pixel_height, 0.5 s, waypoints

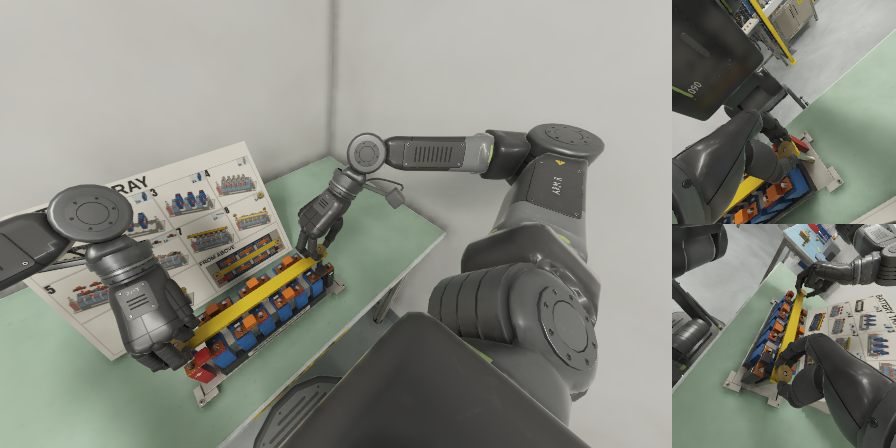R -12 409 294, 0 100 -1, -80 -1 -60, 19, tips 8 34 122, 25 65 125, 7 71 125, -10 42 57, -22 41 52. L -242 408 102, 1 100 0, -56 0 83, 19, tips 21 -33 123, 23 -68 126, 4 -67 124, -10 -41 57, -22 -41 51. Base. Head -42 45. Camera 529, 3 74 67, 100 -4 0

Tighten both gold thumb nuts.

R322248121501542500481t516531485i496482493m498475489r499501500l500500499 L175339122500541501485t492471487i498524491m501517492r499498498l500500500 B500500500 E501500
